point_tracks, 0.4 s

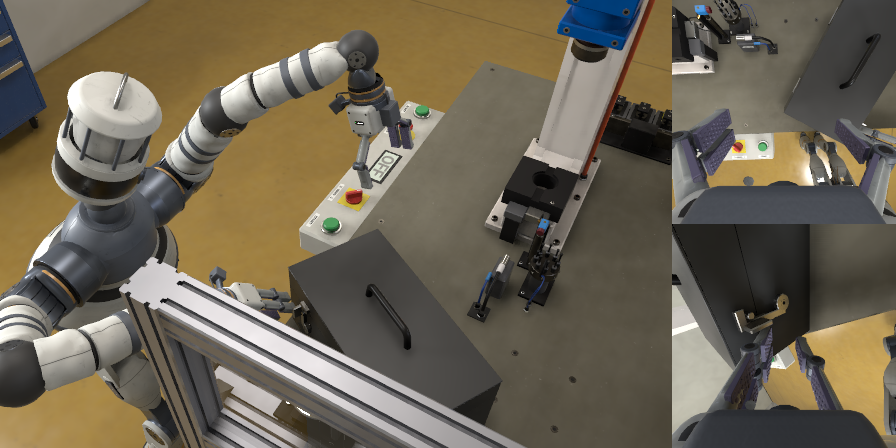R -112 165 1222, 56 14 82, -68 65 35, 30. L 92 -106 1168, 25 76 60, -54 62 -57, 120. Camera 1138, 0 -68 -74
0: (234.7, 306.2, 1.123)
1: (285.5, 300.2, 1.213)
2: (268.9, 315.7, 1.230)
10: (371.0, 109.5, 1.096)
11: (365.6, 187.9, 1.128)
12: (402.5, 144.9, 1.208)

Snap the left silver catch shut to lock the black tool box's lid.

0: (207.0, 302.4, 1.088)
1: (268.2, 289.9, 1.171)
2: (238.2, 318.7, 1.203)
10: (371.0, 109.5, 1.096)
11: (365.4, 188.0, 1.128)
12: (402.4, 144.8, 1.208)
